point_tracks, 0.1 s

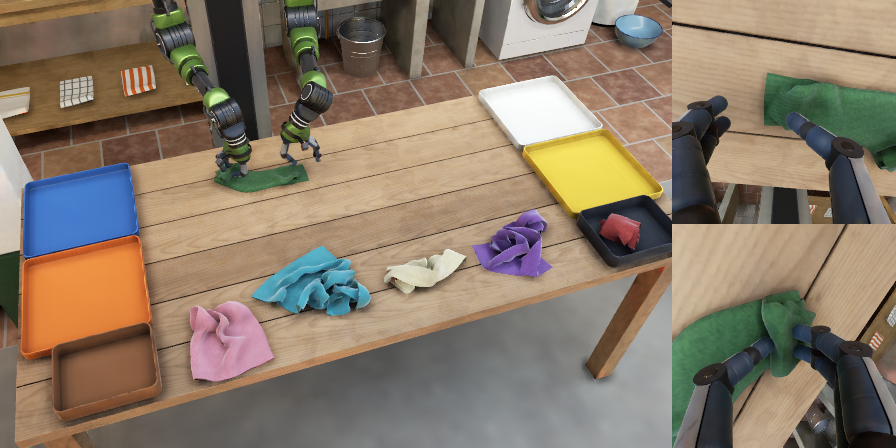R -335 -172 1983, -33 44 83, -76 -65 5, 18, tips 0 -19 145, 12 17 147, -12 17 147. L -122 -200 1967, 0 67 74, -94 26 -22, 57, tips 0 10 146, 12 -64 147, -12 -64 147. Base. Camera 1393, 0 -67 -74
0: (236.8, 148.2, 1.883)
1: (233.7, 172.7, 1.982)
2: (224.7, 164.9, 1.984)
3: (0.000, -0.019, 0.145)
4: (0.012, 0.017, 0.147)
5: (-0.012, 0.017, 0.147)
10: (294.2, 129.6, 1.877)
11: (284.5, 162.3, 1.958)
12: (308.0, 156.5, 1.975)
13: (0.000, 0.010, 0.146)
14: (0.012, -0.064, 0.147)
15: (-0.012, -0.064, 0.147)
base: (0.000, 0.000, 0.000)

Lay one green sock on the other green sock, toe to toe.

0: (230.4, 142.9, 1.884)
1: (236.7, 173.9, 1.974)
2: (219.4, 161.4, 1.988)
3: (0.000, -0.035, 0.145)
4: (0.012, 0.033, 0.146)
5: (-0.012, 0.034, 0.146)
10: (294.2, 129.6, 1.877)
11: (284.4, 162.3, 1.958)
12: (308.0, 156.5, 1.975)
13: (0.000, 0.011, 0.146)
14: (0.012, -0.064, 0.146)
